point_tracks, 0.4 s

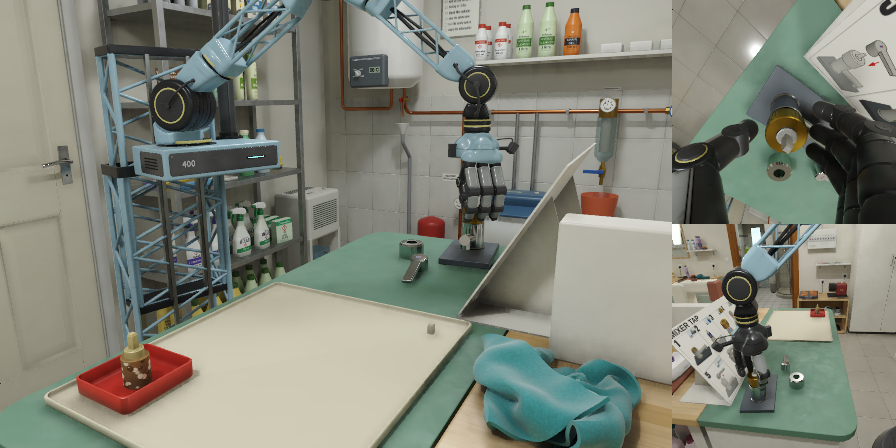R 324 -38 1183, 2 97 23, 13 22 -97, 64, tips 0 -44 176, 30 42 178, 0 43 178, -30 41 178. Camera 1216, -2 -97 -23
0: (474.9, 155.5, 1.156)
1: (466.1, 203.5, 1.223)
2: (480.1, 210.2, 1.142)
3: (0.000, -0.044, 0.176)
4: (0.030, 0.042, 0.178)
5: (0.000, 0.043, 0.178)
6: (-0.030, 0.041, 0.178)

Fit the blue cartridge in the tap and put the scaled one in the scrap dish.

0: (474.3, 156.0, 1.153)
1: (455.6, 205.5, 1.205)
2: (489.7, 209.1, 1.156)
